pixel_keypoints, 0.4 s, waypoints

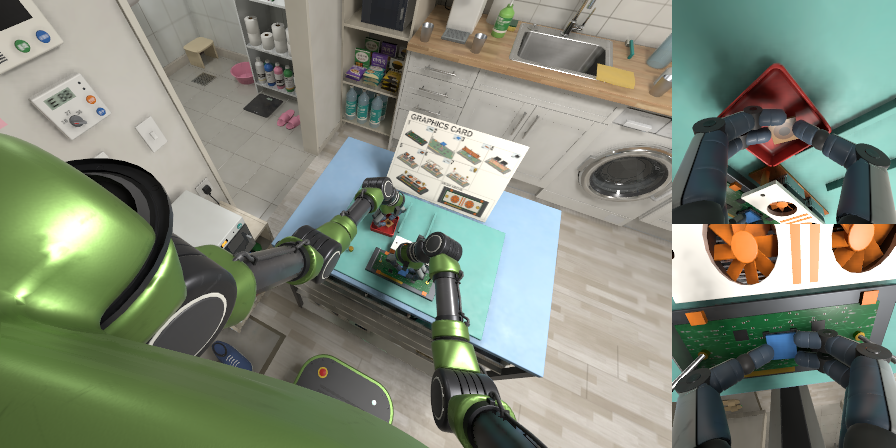R 230 162 938, 5 55 83, 88 38 -30, 19, tips 0 -19 129, 12 18 132, -12 18 131. L 192 -11 1051, 0 53 85, 92 -32 20, 13, tips 0 17 130, 12 -7 130, -12 -20 131. Base. Camera 917, 0 -53 -85

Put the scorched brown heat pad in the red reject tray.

R572545501562567499569571504t500501499i500499500m500499500 L555469509551495507546497509t500500500i500501500m500501499 B500500500
